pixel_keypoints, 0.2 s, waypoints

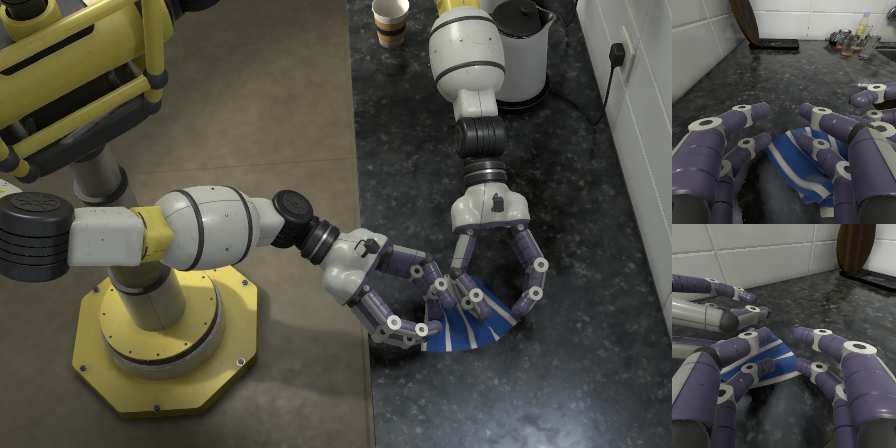R 184 178 1696, 83 56 4, -47 73 -49, 34, tips 30 -31 233, 29 29 232, -29 29 232, -29 -29 232. L 316 158 1700, 9 98 -18, -100 10 1, 46, tips 29 37 235, 29 -35 235, -29 -35 235, -29 35 235. Camera 2420, -7 -58 -81

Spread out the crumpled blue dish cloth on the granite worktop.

R543596510602627511588666509t500497502i500506502m500504502r500495502 L654539509646632510677628510t500497500i500501500m500501500r500499500
